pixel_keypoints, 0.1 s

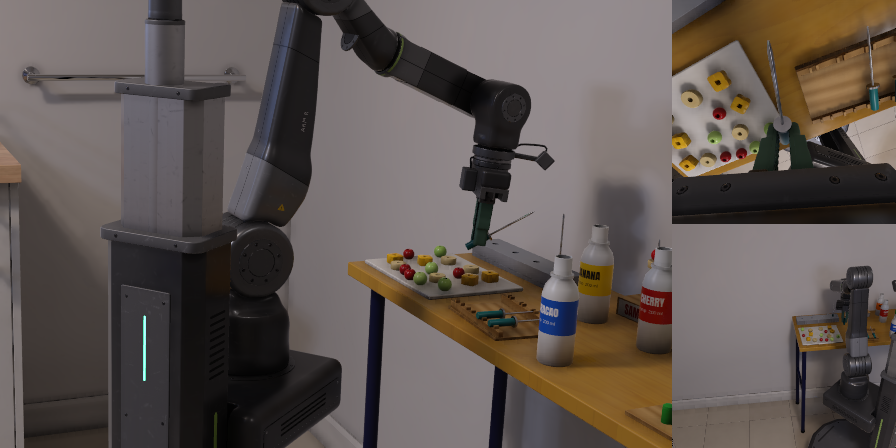R 239 22 1858, -14 97 19, 7 21 -98, 11. Base. Camera 1352, 4 -97 -22

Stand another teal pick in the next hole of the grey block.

R646406512641507512644512515 B500500500
